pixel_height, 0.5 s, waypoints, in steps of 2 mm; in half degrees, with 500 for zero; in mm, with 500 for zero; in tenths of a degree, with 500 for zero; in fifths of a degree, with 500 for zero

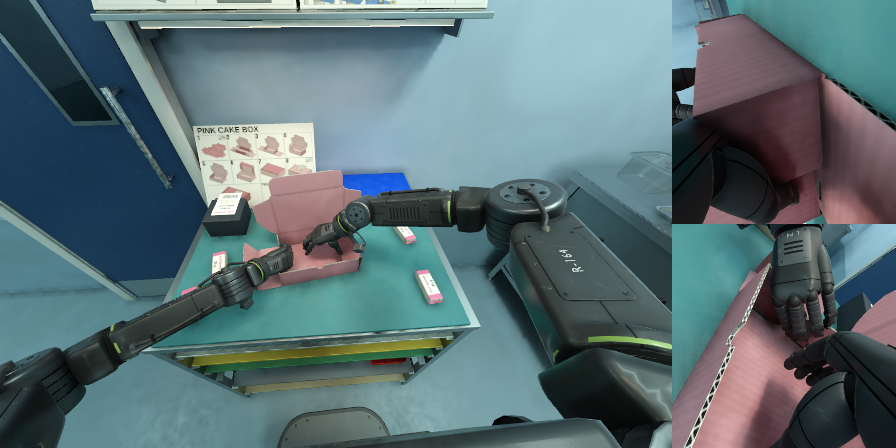R -37 538 403, -3 99 10, -100 -3 2, 81, tips 12 -11 103, 18 89 104, 3 89 105, -11 90 102, -24 88 86. L -163 552 402, -19 53 82, -98 -2 -21, 0, tips 9 -34 103, 17 -44 105, 5 -43 106, -11 -43 101, -23 -42 91. Base. Head -5 46. Camera 1451, 0 72 69, 100 0 0

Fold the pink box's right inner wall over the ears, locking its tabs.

R323248464500500501499t500501500i500500500m500500500l500500500 L281255446503501501500t509463476i499519489m499512493r501503499l500500500 B500500500 E499500
